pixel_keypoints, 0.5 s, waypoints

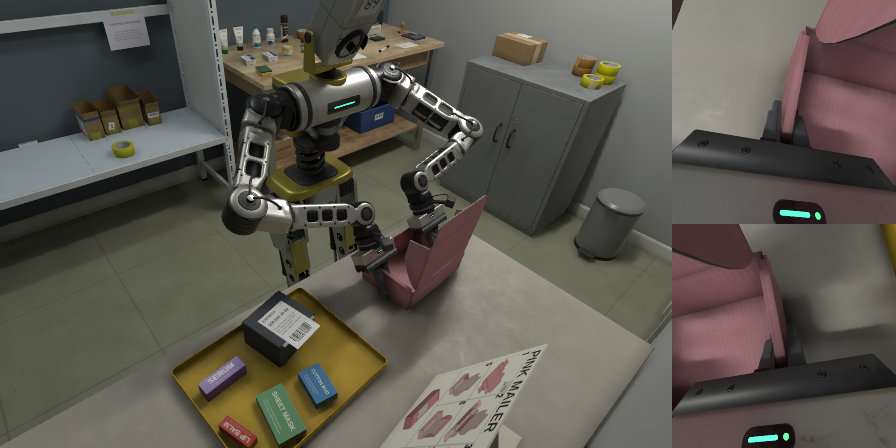R 132 165 1087, 36 91 20, -73 41 -55, 9. L 291 75 1209, 36 91 19, -72 40 -56, 9. Base. Camera 1684, 4 -78 -62

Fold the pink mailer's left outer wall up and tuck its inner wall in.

R516545476539602480527614474 L572490478581553476589543482 B500500500
